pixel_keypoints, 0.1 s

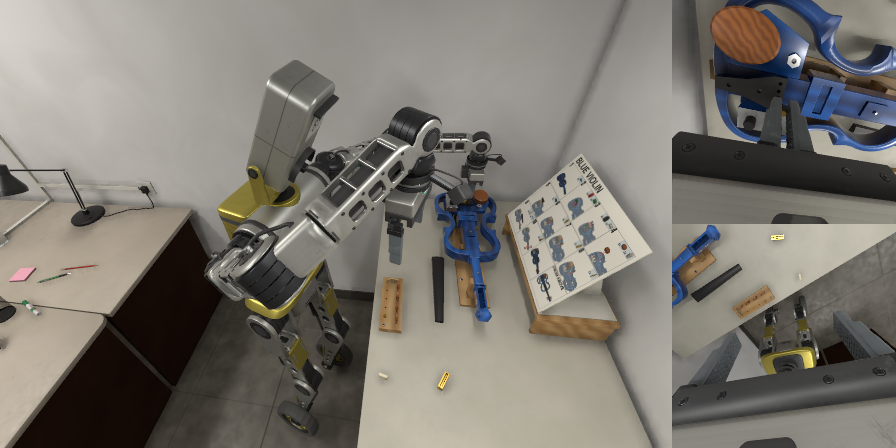R 133 22 618, 9 75 66, -47 62 -63, 110. L 502 -114 1237, 8 75 65, -18 66 -73, 7. Base. Camera 931, -9 -75 -66

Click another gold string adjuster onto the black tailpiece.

R573437500 L639416511633457514632454507 B500500500
